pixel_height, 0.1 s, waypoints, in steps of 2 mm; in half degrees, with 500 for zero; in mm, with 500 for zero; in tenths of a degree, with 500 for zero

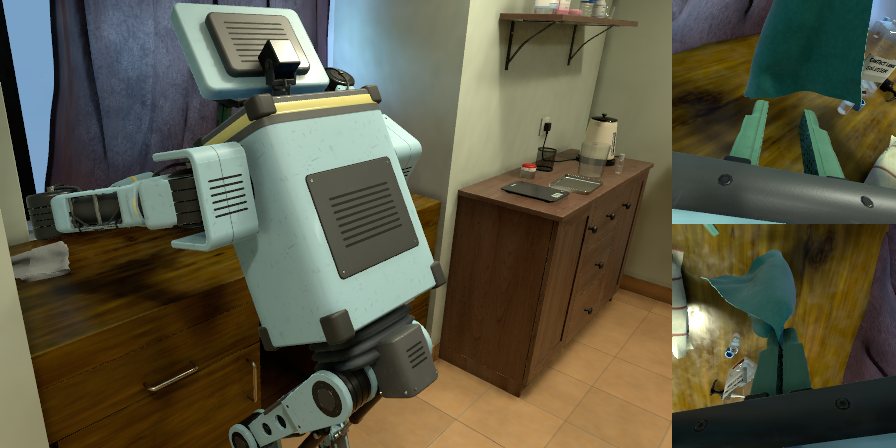R -325 297 1559, -16 99 7, -90 -17 39, 2. L -346 469 1433, 5 34 94, 100 0 -5, 30. Base. Camera 1399, 1 36 93, 100 -4 0

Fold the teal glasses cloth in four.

R222126551500500500498 L208194465 B500500500
